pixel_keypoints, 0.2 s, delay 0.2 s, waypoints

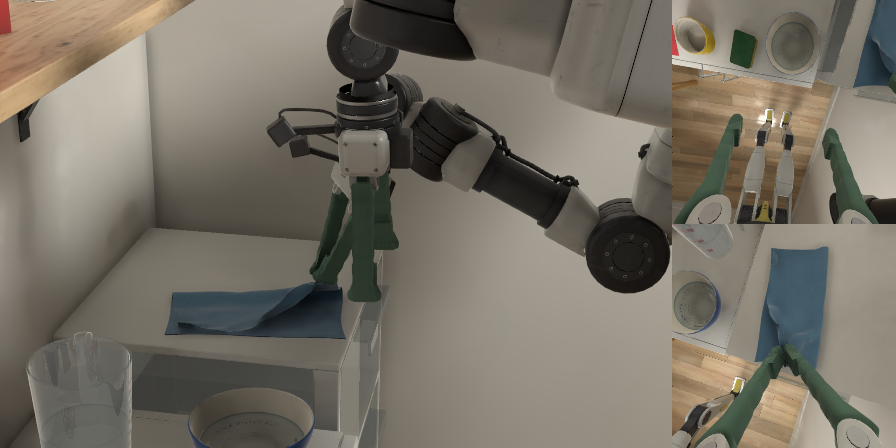R -15 65 1519, -34 90 26, -27 -36 89, 2. L 42 44 1221, 5 93 37, 18 -37 91, 124. Camera 1582, 1 -93 -38

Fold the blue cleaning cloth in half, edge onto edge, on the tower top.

R524491492496616494493608491 L532403500
